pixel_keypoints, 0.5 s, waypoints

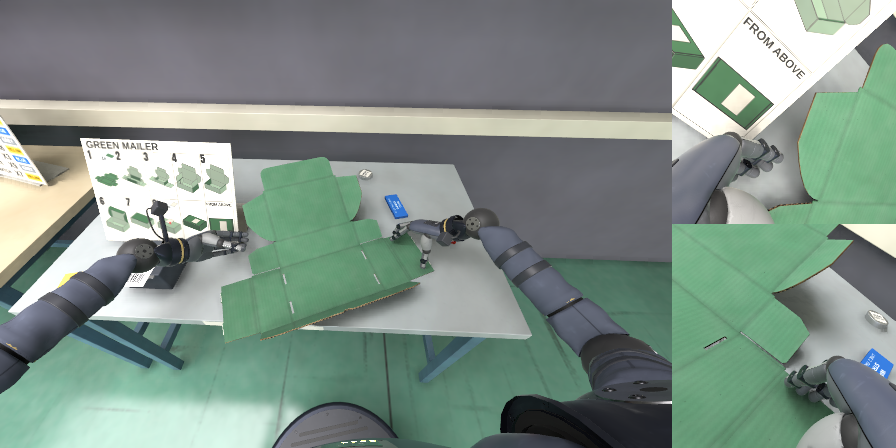R 212 78 747, -23 73 65, -58 -64 50, 96, tips 15 -13 122, 21 106 124, 4 107 125, -13 107 121, -28 103 103. L -251 49 681, 95 10 30, 27 21 -94, 96, tips 15 12 123, 21 -106 124, 4 -106 125, -13 -107 122, -28 -105 102. Base. Head -10 48. Camera 623, 0 -67 -74

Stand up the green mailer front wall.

R587500520583563519557526513t498518504i500500500m497493503l500501500 L378509531425522533425507528t500500500i500500500m501501500r500500500l500500500 B500500500 E500500
